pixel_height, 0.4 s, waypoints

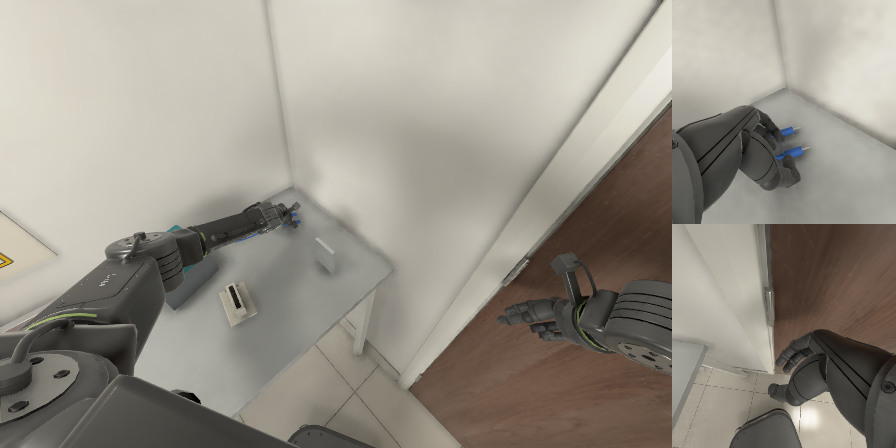R 294 435 188, -54 81 21, 80 43 41, 24, tips 13 21 104, 20 58 105, 5 57 105, -8 34 55, -18 32 50. L -141 637 607, 44 87 22, 46 0 -89, 11, tips 14 -23 90, 14 -56 91, 5 -37 62, -8 -34 55, -18 -33 50. Base. Head 18 47. Camera 660, 0 73 68, 100 0 0

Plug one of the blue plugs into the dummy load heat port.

R508316225500500500501t500501500i500500500m500500500r499500500l500500500 L295223000501510500501t500500500i500499501m500500501r500500501l500500501 B500500500
